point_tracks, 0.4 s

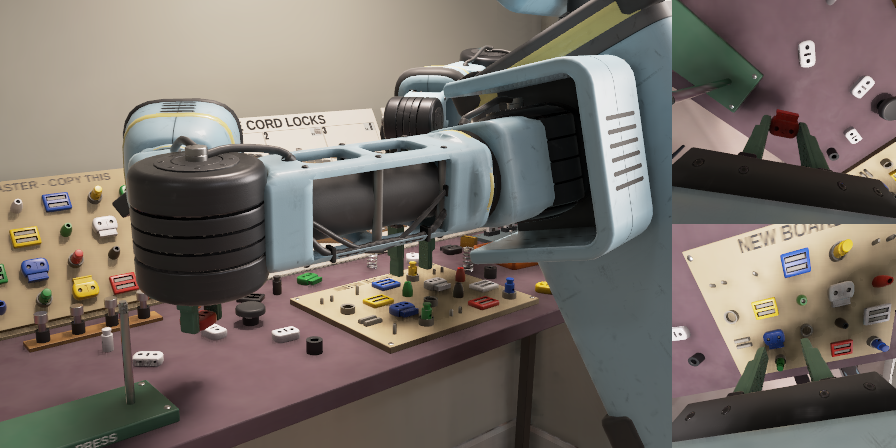R 111 59 1064, 1 97 24, 79 -15 59, 47. L -159 108 854, 1 97 24, 41 -23 89, 37. Base. Camera 397, 0 -97 -24
0: (411.7, 182.5, 1.035)
1: (393.4, 267.1, 1.044)
2: (426.6, 258.8, 1.083)
10: (195.1, 216.0, 0.825)
11: (213.8, 306.9, 0.879)
12: (186.4, 323.1, 0.829)
base: (0.000, 0.000, 0.000)

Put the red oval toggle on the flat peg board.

0: (430.7, 177.8, 1.070)
1: (408.9, 259.2, 1.081)
2: (448.0, 252.5, 1.115)
10: (218.3, 209.2, 0.862)
11: (234.5, 298.1, 0.911)
12: (210.5, 310.2, 0.871)
